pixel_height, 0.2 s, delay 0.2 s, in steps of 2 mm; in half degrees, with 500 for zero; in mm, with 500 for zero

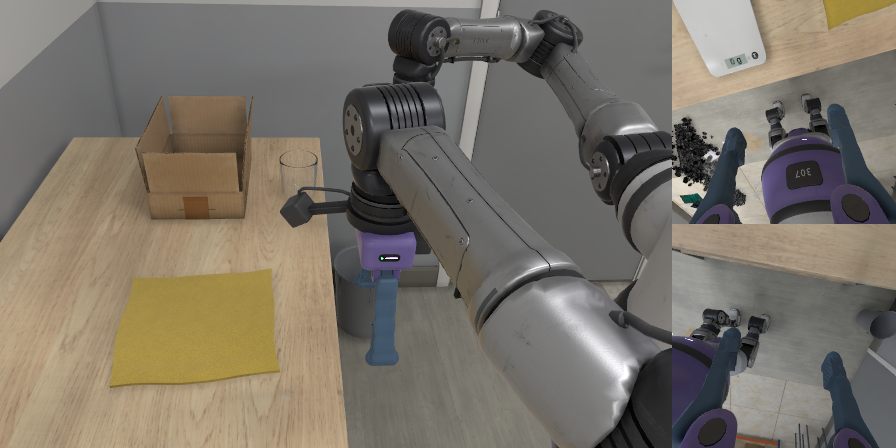R 125 456 851, -2 100 -7, 3 7 100, 100. L 53 413 454, 0 100 0, -6 0 100, 100. Camera 1543, 2 56 83, 100 -3 0

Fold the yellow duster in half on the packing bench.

R388168533486512502500 L374312565
